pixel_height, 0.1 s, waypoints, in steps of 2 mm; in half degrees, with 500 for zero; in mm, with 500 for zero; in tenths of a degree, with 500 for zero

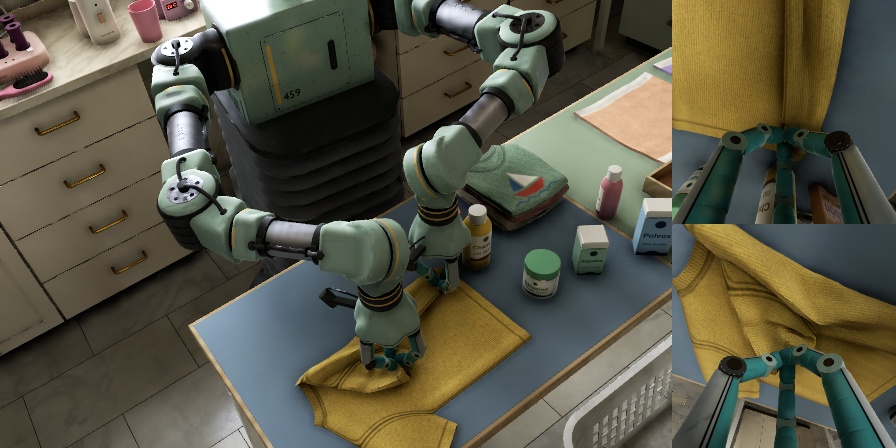R -15 843 557, 7 100 -4, 82 -3 57, 0, tips 0 -7 144, 9 -3 142, -1 5 142. L 71 850 711, 2 100 -5, -98 3 18, 1, tips 0 9 143, 7 -3 142, -7 -4 142. Base. Camera 1704, -9 70 71, 99 12 0

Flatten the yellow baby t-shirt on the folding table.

R392355435500499500534t500526481i467488470m526480471 L439277430500502500528t500475483i470516472m531517472
